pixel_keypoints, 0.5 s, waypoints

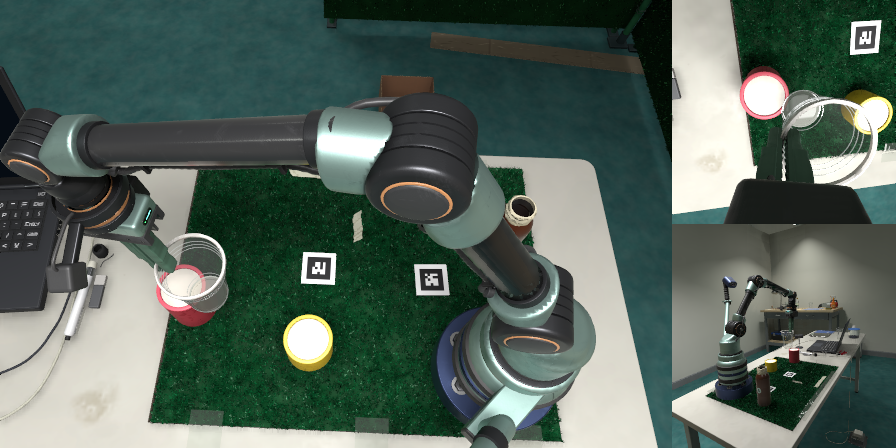R -211 47 603, 11 46 88, 97 13 -19, 3. Camera 770, 1 -45 -89

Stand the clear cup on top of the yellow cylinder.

R381546483406605485421607487
